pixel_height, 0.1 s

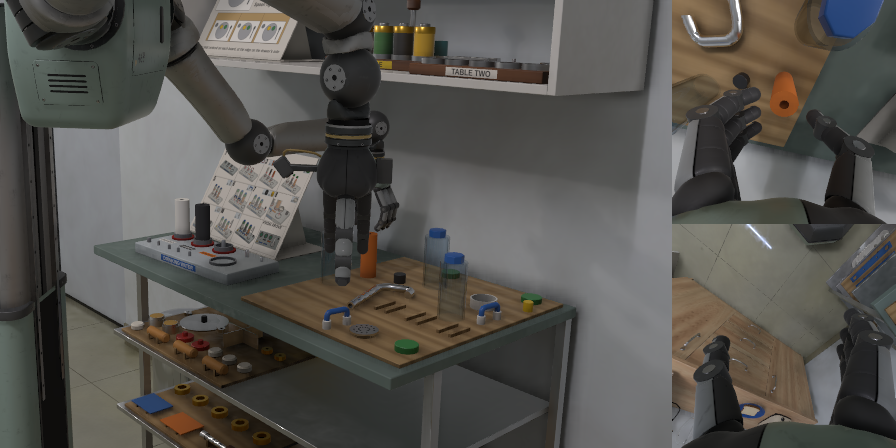R 19 293 1033, 0 100 0, 4 0 100, 126, tips 0 -75 145, 23 74 147, 0 74 147, -23 74 147. L 96 462 1959, 0 100 0, -83 0 55, 53, tips 0 36 145, 23 -34 146, 0 -35 147, -23 -34 146. Base. Camera 614, 1 23 97, 100 -2 0

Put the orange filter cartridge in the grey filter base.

R344255321i500500500m500500500r500500500 L368226136500500500501t500500500i500500500m500499500r500500500 B500500500
